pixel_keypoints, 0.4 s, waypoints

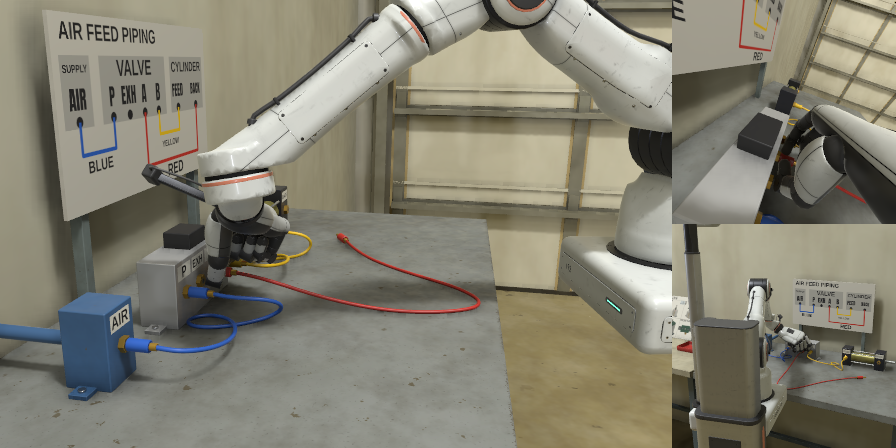R -186 84 1006, -29 82 48, 23 -43 87, 0, tips 22 53 153, 27 82 156, 9 64 89, -14 61 79, -31 60 72. Camera 1232, 1 -97 -26

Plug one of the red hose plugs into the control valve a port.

R399484500381582498387569502t499497500i499502500m500500500r500500500l501500500
